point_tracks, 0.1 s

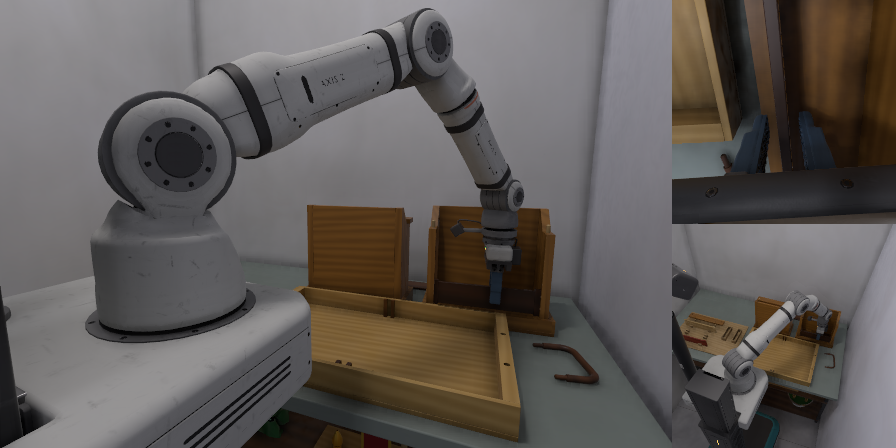R 355 160 774, 0 99 15, 35 -15 92, 26. Base. Camera 343, -1 -99 -15
0: (497.2, 242.0, 0.756)
1: (494.2, 298.0, 0.753)
2: (492.8, 291.1, 0.796)
base: (0.000, 0.000, 0.000)

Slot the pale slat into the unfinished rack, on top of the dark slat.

0: (498.3, 226.3, 0.751)
1: (495.2, 282.6, 0.748)
2: (493.7, 276.4, 0.791)
